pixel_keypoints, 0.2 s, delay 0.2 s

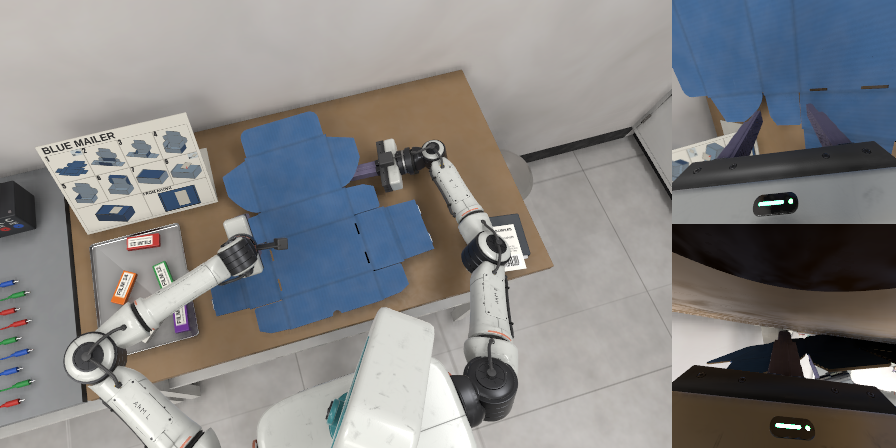R 5 -126 1294, -95 19 25, 9 93 -36, 0. L -212 28 1196, -8 -14 99, 30 94 15, 83. Base. Camera 1181, 1 -37 -93

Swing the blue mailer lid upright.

R544414500500424500501434500 L401542505438558487422501505 B500500500
